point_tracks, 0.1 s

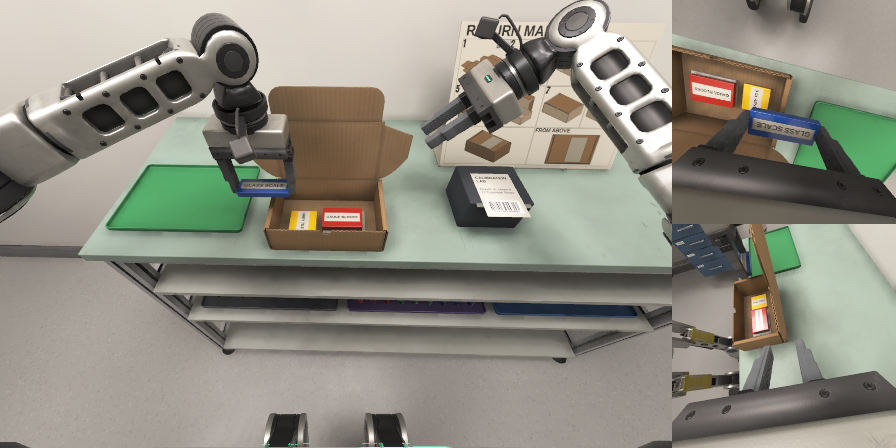R 168 -159 473, -71 43 56, 2 -78 62, 32. L -126 -68 471, 0 62 78, -100 -1 1, 89. Base. Head 0 52. Camera 444, 0 -62 -78
0: (503.0, 83.4, 0.405)
1: (433.6, 141.3, 0.457)
2: (427.8, 124.3, 0.489)
10: (244.6, 121.1, 0.378)
11: (231.8, 183.8, 0.472)
12: (293.7, 184.6, 0.470)
base: (0.000, 0.000, 0.000)
head: (-0.002, 0.901)

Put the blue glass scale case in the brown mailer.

0: (503.1, 83.5, 0.405)
1: (433.7, 141.4, 0.457)
2: (427.9, 124.4, 0.489)
10: (291.6, 119.0, 0.376)
11: (272.6, 182.4, 0.471)
12: (329.1, 182.9, 0.469)
head: (0.000, 0.900)
